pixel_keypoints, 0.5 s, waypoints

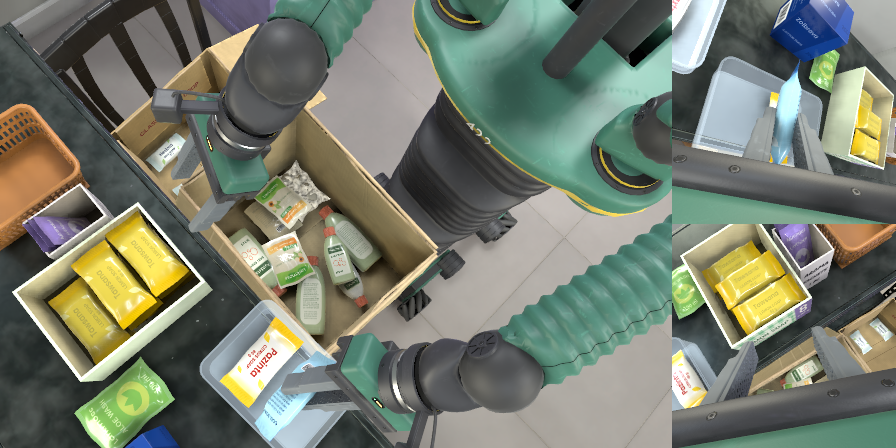R -183 -34 633, -53 41 74, -38 -90 23, 64. L -43 206 613, -73 28 62, -59 -72 -37, 21. Base. Camera 1816, 9 -28 -96

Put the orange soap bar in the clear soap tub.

R392383499367501499347415499 L542735508460740513470755500
